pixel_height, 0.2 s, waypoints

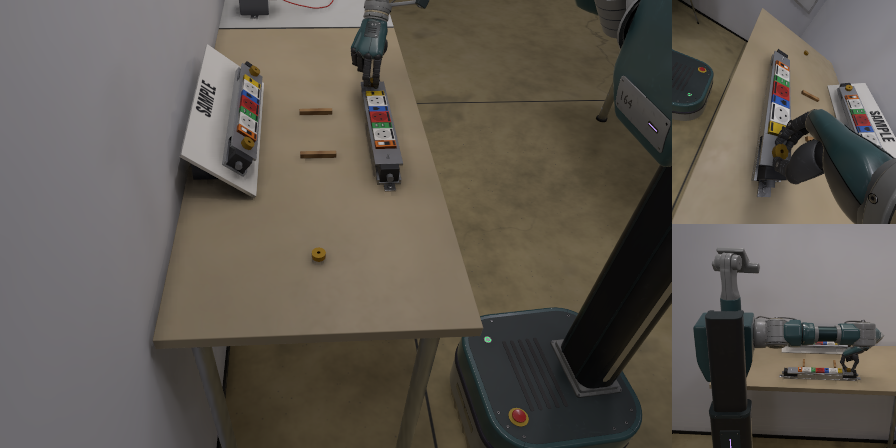R 106 689 1203, 1 100 0, -27 0 -96, 15, tips 15 31 124, 24 62 125, 5 61 124, -10 43 56, -22 41 51. Base. Camera 744, 1 70 71, 100 -2 0

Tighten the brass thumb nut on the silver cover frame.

R373079054501549501486t505528488i497483493m500487494r500499501l501499501 B500500500
